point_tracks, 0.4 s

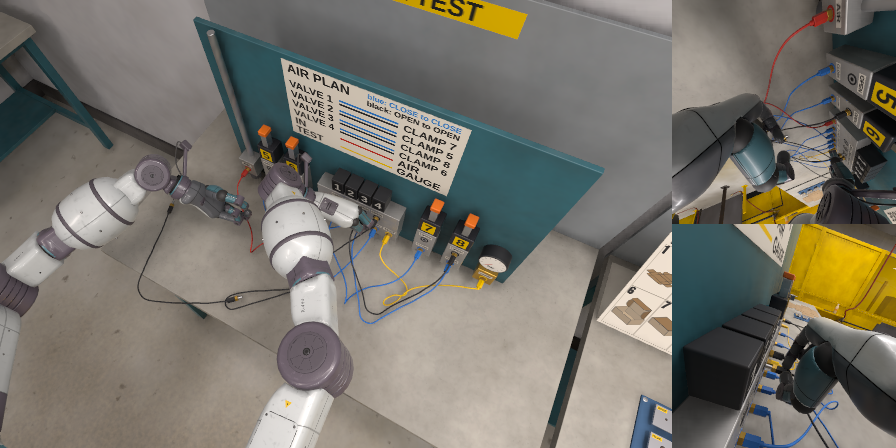R 59 2 1152, 42 35 84, 79 31 -53, 0, tips 23 44 133, 27 70 136, 9 56 78. L -229 -33 1127, 95 26 -14, 0 -46 -89, 8, tips 24 -38 133, 26 -79 135, 9 -54 93. Base. Camera 1949, -3 -47 -88
0: (338.4, 206.6, 1.052)
1: (353.7, 222.5, 1.157)
2: (359.8, 224.8, 1.147)
3: (0.023, 0.044, 0.133)
4: (0.027, 0.070, 0.136)
5: (0.009, 0.056, 0.078)
10: (206.9, 198.8, 1.144)
11: (247.4, 207.8, 1.115)
12: (249.3, 213.0, 1.140)
13: (0.024, -0.038, 0.133)
14: (0.026, -0.079, 0.135)
15: (0.009, -0.054, 0.093)
base: (0.000, 0.000, 0.000)

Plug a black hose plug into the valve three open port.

0: (339.4, 204.7, 1.056)
1: (354.6, 220.6, 1.161)
2: (360.7, 222.9, 1.151)
3: (0.025, 0.053, 0.130)
4: (0.029, 0.059, 0.129)
10: (206.9, 198.7, 1.144)
11: (247.4, 207.7, 1.115)
12: (249.3, 212.9, 1.140)
14: (0.026, -0.078, 0.135)
15: (0.009, -0.054, 0.092)
